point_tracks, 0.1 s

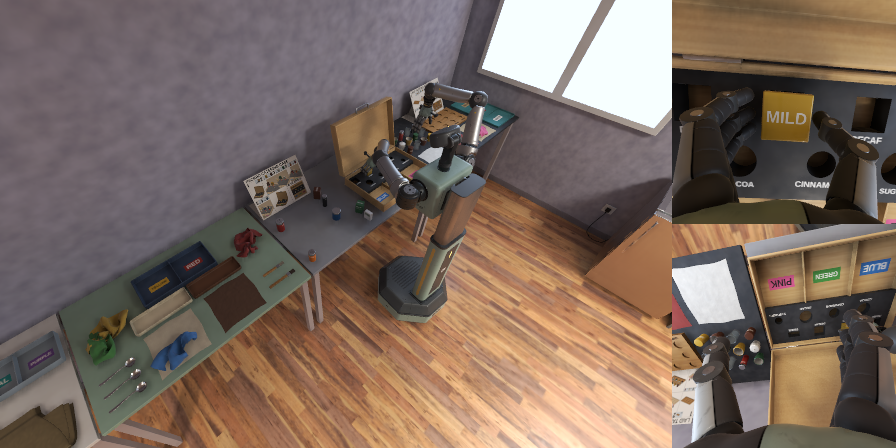R 596 -671 2127, 1 65 76, -79 47 -40, 126, tips 0 -75 145, 23 74 147, 0 74 147, -23 74 147. L 245 -416 2380, -24 39 89, 74 -52 43, 67, tips 0 44 145, 23 -42 147, 0 -41 147, -23 -42 147. Base. Camera 1618, -1 -65 -76
0: (425.9, 108.5, 2.036)
1: (429.3, 121.2, 2.156)
2: (414.8, 128.6, 2.098)
3: (0.000, -0.075, 0.145)
4: (0.023, 0.074, 0.147)
5: (0.000, 0.074, 0.147)
6: (-0.023, 0.074, 0.147)
10: (372.6, 159.6, 2.273)
11: (371.0, 166.1, 2.399)
12: (363.1, 171.1, 2.361)
13: (0.000, 0.044, 0.145)
14: (0.023, -0.042, 0.147)
15: (0.000, -0.041, 0.147)
16: (-0.023, -0.042, 0.147)
base: (0.000, 0.000, 0.000)

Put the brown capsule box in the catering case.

0: (425.9, 108.5, 2.036)
1: (429.3, 121.2, 2.156)
2: (414.9, 128.6, 2.098)
10: (372.5, 159.7, 2.273)
11: (371.0, 166.2, 2.398)
12: (363.0, 171.2, 2.360)
13: (0.000, 0.043, 0.145)
